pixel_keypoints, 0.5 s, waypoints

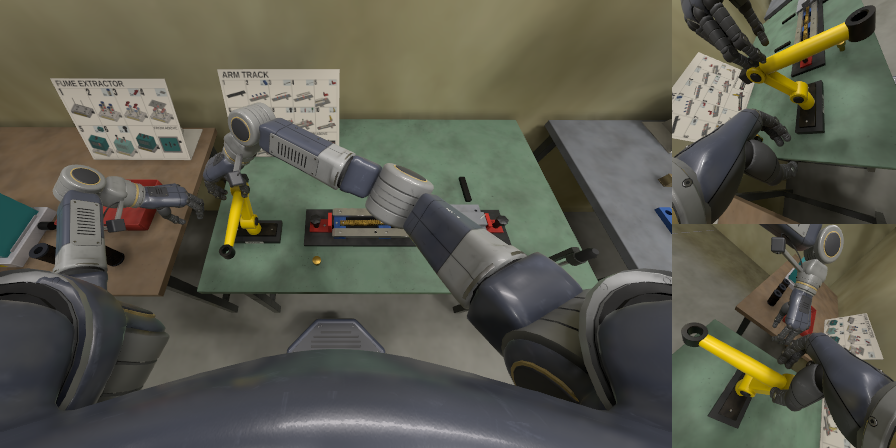R -270 -79 629, 0 47 88, -100 -1 0, 38, tips 14 20 125, 24 73 125, 6 73 125, -9 40 66, -22 39 60. L -427 -20 702, -1 47 88, -86 44 -24, 32, tips 15 -23 125, 24 -70 125, 6 -70 126, -10 -40 66, -21 -39 59. Base. Head 0 62. Camera 745, 0 -47 -88

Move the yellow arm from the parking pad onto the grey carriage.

R383422557414465547389464547t501494500i500506500m500506500r500500500l500500500 L329453500343495499364482502t500500500i500500500m500500500r500500500l500500500 B500500500 E500500
